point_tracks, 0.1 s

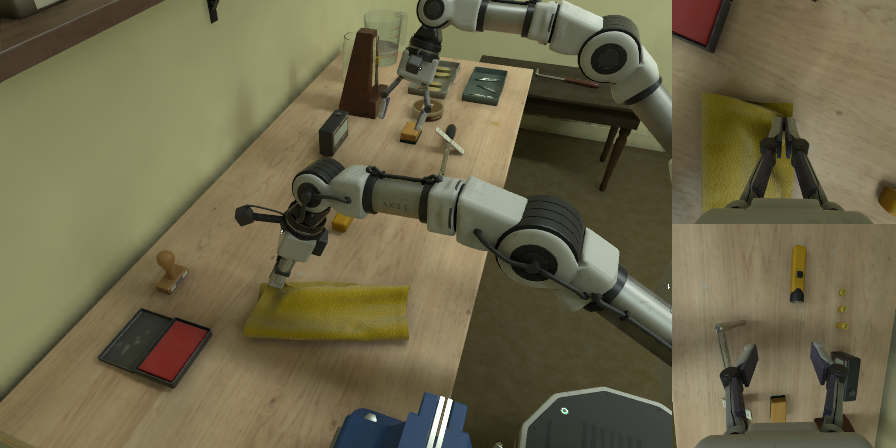R 134 -218 1066, -27 87 41, -94 -34 10, 67. L -102 94 900, -37 69 62, 3 -66 75, 3. Camera 687, -2 -76 -65
0: (419.0, 60.2, 1.016)
1: (419.5, 124.8, 1.062)
2: (379.7, 111.5, 1.070)
10: (298.9, 229.5, 0.826)
11: (277.5, 271.8, 0.909)
12: (276.0, 281.3, 0.892)

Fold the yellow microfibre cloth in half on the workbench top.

0: (419.1, 60.2, 1.016)
1: (419.6, 124.8, 1.062)
2: (379.8, 111.4, 1.070)
10: (295.5, 222.5, 0.815)
11: (272.5, 265.4, 0.897)
12: (272.6, 274.4, 0.883)
